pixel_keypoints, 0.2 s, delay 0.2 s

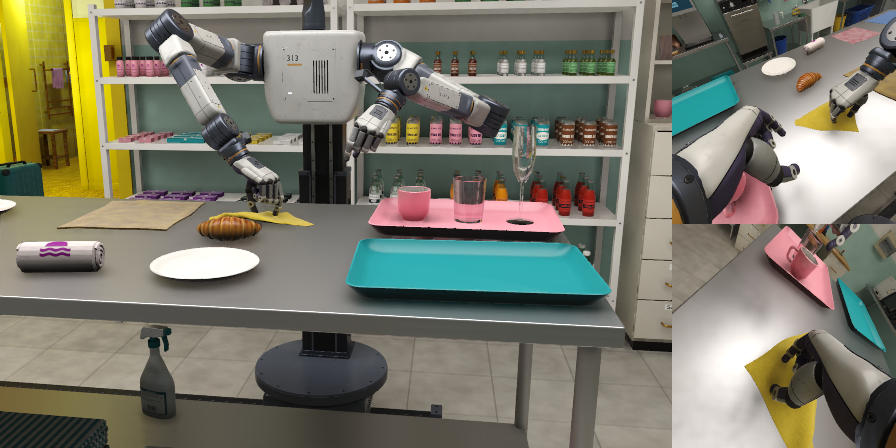R -177 -34 1704, 2 97 23, 94 6 -32, 24, tips 15 20 124, 15 75 125, 7 43 74, -10 41 66, -22 39 59. L 40 -171 1688, -40 85 35, 34 -22 92, 32, tips 15 -15 124, 15 -79 125, 6 -43 75, -10 -40 66, -21 -39 59. Base. Camera 1288, -1 -97 -24

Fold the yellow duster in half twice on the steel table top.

R427406523422475522435476525t501506499i501495500m500500499r500500498l500500499 L535330500517393498512397502t500500500i499500500m500500500r500500500l500500500 B500500500
